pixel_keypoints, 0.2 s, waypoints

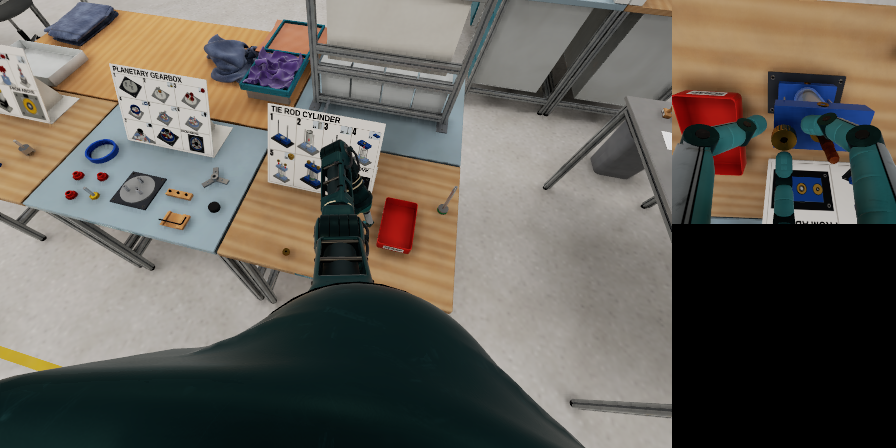R 55 -14 882, 1 49 87, -75 -57 33, 41, tips 0 -29 153, 25 14 152, -25 14 152. Base. Camera 1720, 0 -50 -87

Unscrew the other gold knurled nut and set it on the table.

R519460503524503499509482506t500500500i499500500m500500500 B500500500
